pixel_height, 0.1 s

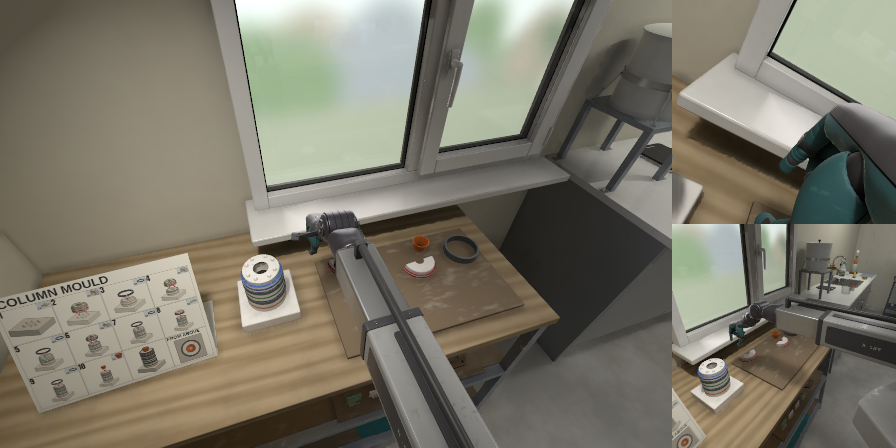R -71 669 651, -20 98 9, -19 -13 97, 21, tips 15 20 122, 15 76 123, 6 36 87, -8 31 78, -18 32 70. Base. Camera 883, 0 68 74, 100 0 0

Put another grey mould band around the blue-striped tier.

R327242206499505497501t500501500i500500500m500500500r500500499l501500500 B500500500
